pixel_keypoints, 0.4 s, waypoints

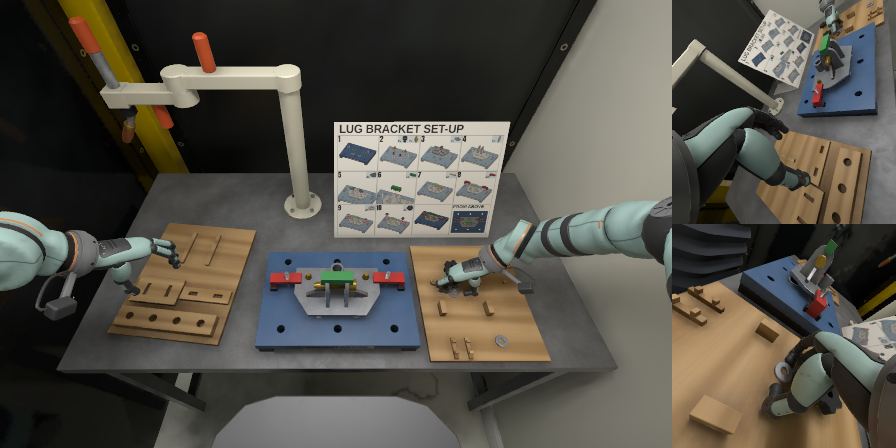R 281 167 739, -1 75 66, -99 -9 9, 21, tips 14 15 90, 14 60 90, 6 37 60. L -316 90 539, 0 63 78, -64 60 -48, 60, tips 13 -3 104, 20 -75 105, 5 -75 105. Base. Head 0 50. Camera 690, 0 -62 -78

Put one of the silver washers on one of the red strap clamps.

R631556503622606505608603503t500506500i500497500m500500495 L281514500296600498340551502t500500500i500500500m500500500 B500500500
